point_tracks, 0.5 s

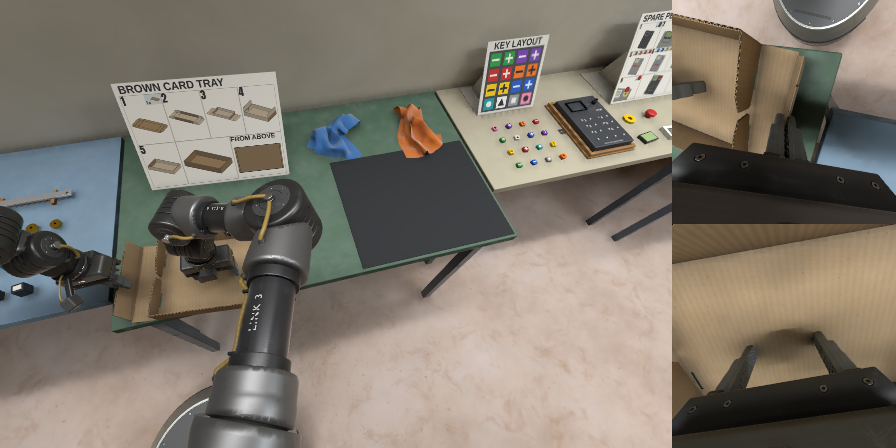R -310 134 837, -4 48 88, 97 -19 15, 80. L -522 148 778, 22 44 87, -96 23 12, 3. Base. Camera 1606, 4 -48 -88
0: (203.5, 255.9, 0.732)
1: (198.5, 277.5, 0.830)
2: (237.2, 269.5, 0.845)
10: (78.0, 267.9, 0.673)
11: (119.1, 284.2, 0.779)
12: (127.2, 282.3, 0.777)
base: (0.000, 0.000, 0.000)

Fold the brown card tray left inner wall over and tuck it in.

0: (204.3, 256.7, 0.737)
1: (199.1, 278.1, 0.834)
2: (237.6, 270.2, 0.850)
10: (81.2, 265.3, 0.667)
11: (119.6, 282.4, 0.773)
12: (127.2, 280.8, 0.772)
